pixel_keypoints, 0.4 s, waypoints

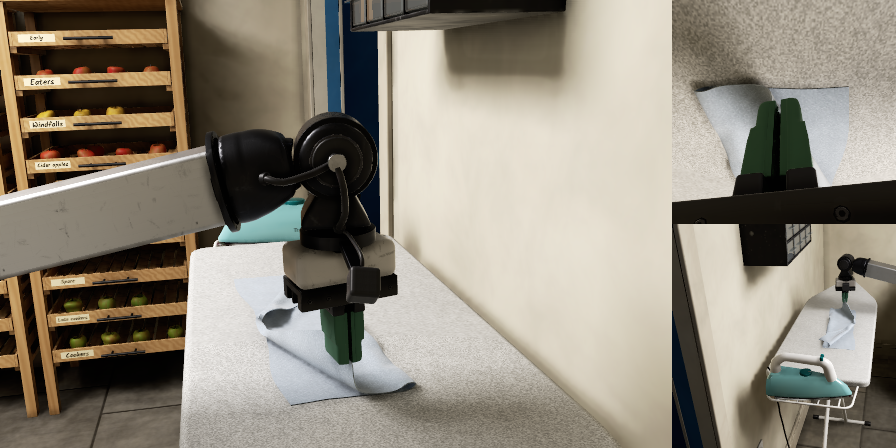R 7 116 642, 5 97 25, -93 13 -35, 2. Camera 1201, -3 -97 -23

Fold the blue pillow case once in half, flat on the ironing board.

R428552480490700494474714501
